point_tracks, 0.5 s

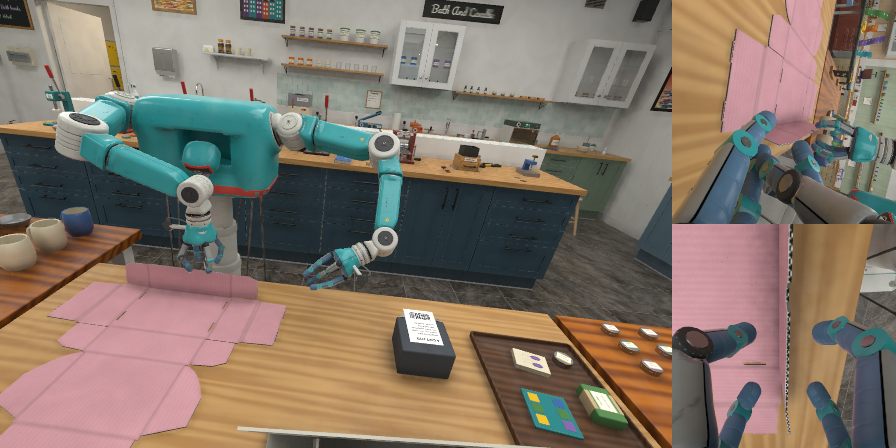R -372 110 842, -9 91 41, 75 -21 63, 59, tips 0 -36 123, 36 0 123, 0 36 123, -36 0 123. L -59 143 786, -89 44 -15, 3 -27 -96, 0, tips 0 -20 113, 18 0 130, 0 -25 132, -18 0 131. Base. Camera 1387, 9 -91 -41
0: (198.3, 223.4, 0.793)
1: (187.5, 266.5, 0.817)
2: (216.4, 258.3, 0.867)
3: (0.000, -0.036, 0.123)
4: (0.036, 0.000, 0.123)
5: (0.000, 0.036, 0.123)
6: (-0.036, 0.000, 0.123)
10: (352.6, 256.8, 0.803)
11: (312.1, 277.4, 0.776)
12: (312.5, 278.1, 0.795)
13: (0.000, -0.020, 0.113)
14: (0.018, 0.000, 0.130)
15: (0.000, -0.025, 0.132)
16: (-0.018, 0.000, 0.131)
base: (0.000, 0.000, 0.000)

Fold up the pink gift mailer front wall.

0: (199.0, 232.9, 0.805)
1: (188.3, 275.1, 0.829)
2: (216.8, 266.5, 0.879)
3: (0.000, -0.037, 0.123)
4: (0.036, 0.000, 0.124)
5: (0.000, 0.036, 0.124)
13: (0.000, -0.024, 0.110)
14: (0.017, 0.000, 0.130)
15: (0.000, -0.020, 0.131)
16: (-0.017, 0.000, 0.131)
